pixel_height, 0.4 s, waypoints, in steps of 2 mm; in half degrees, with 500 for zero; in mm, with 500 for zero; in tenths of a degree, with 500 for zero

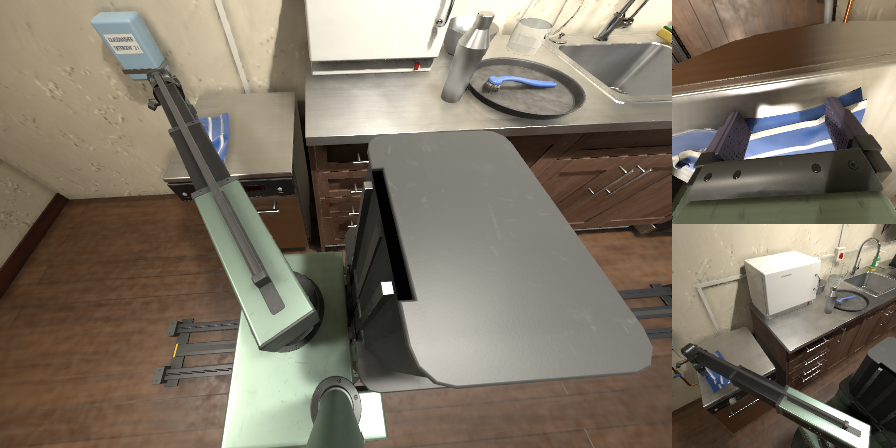R -588 578 809, 0 100 1, -11 -1 99, 93. Base. Camera 1312, 0 85 52, 100 0 0

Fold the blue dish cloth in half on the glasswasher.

R190127370500500500501 B500500500
